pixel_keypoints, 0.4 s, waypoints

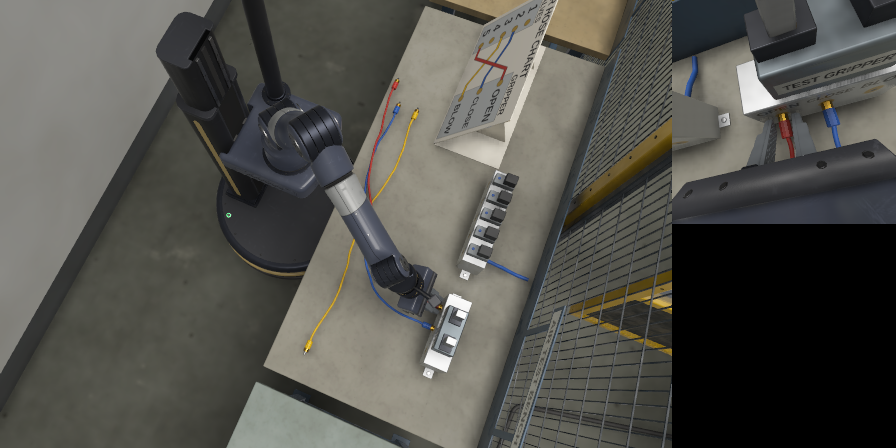R 248 199 1375, 58 44 69, -39 89 -24, 22. Base. Camera 2292, -3 -28 -96

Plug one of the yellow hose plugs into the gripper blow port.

R558581469586601469578625470 B500500500
